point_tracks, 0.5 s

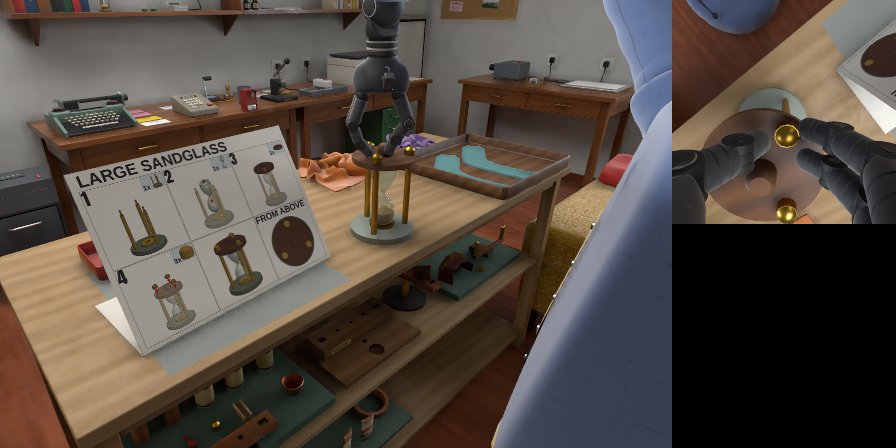R 89 -165 941, 0 90 44, -100 2 -3, 24, tips 0 -24 177, 15 22 178, -15 23 178. Base. Camera 493, -1 -90 -44
0: (379.5, 85.5, 0.889)
1: (387.7, 144.5, 0.942)
2: (366.9, 144.8, 0.941)
3: (0.000, -0.024, 0.177)
4: (0.015, 0.022, 0.178)
5: (-0.015, 0.023, 0.178)
base: (0.000, 0.000, 0.000)

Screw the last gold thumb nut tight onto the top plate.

0: (378.8, 85.7, 0.891)
1: (381.5, 142.1, 0.961)
2: (371.8, 147.1, 0.927)
4: (0.015, 0.023, 0.178)
5: (-0.015, 0.022, 0.177)
